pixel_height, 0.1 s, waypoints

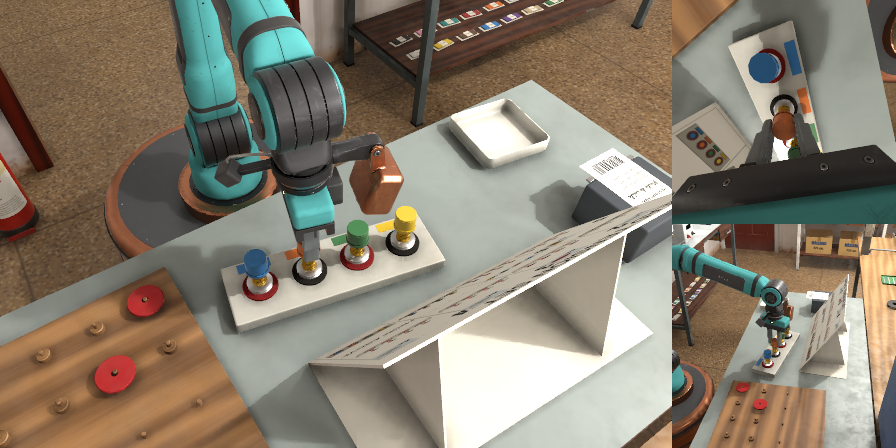R -43 574 456, 0 100 0, -27 0 96, 28. Camera 664, -1 76 65, 100 1 0

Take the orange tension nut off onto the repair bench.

R307241090500492500472
